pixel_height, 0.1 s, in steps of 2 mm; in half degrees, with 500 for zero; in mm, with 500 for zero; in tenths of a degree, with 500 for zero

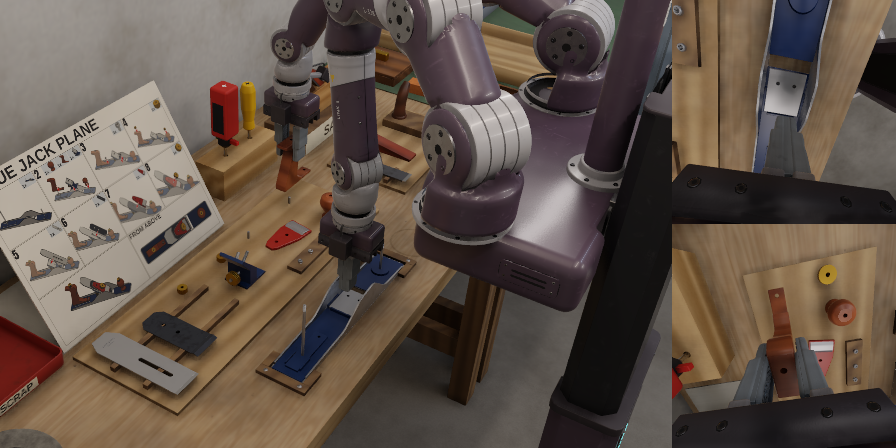R -42 853 1393, 0 100 0, 86 0 -52, 27. L 67 912 1083, 0 100 0, 86 0 -51, 0. Base. Camera 1836, 3 59 81, 100 -5 0

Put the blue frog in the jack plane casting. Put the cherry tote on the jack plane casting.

R290149492500500500495 L339276464500500500540 B500500500
